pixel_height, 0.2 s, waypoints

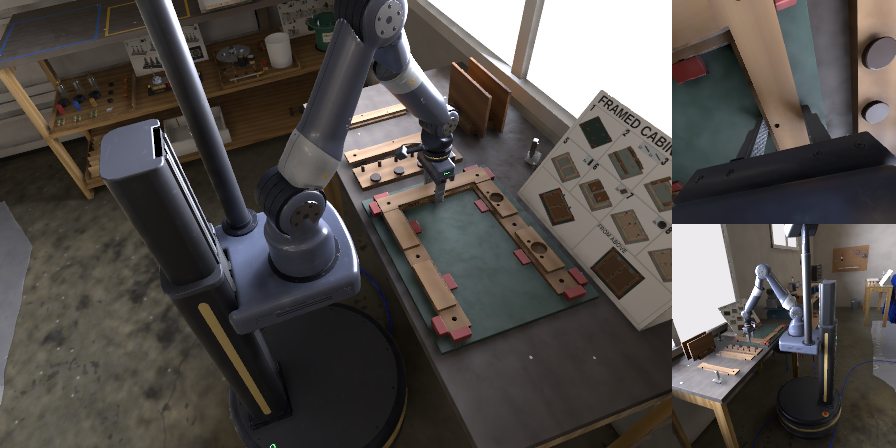R 171 819 837, 1 100 0, -31 0 95, 50. Base. Camera 846, -8 74 67, 99 10 0

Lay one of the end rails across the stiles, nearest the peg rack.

R433191025501500500490 B500500500
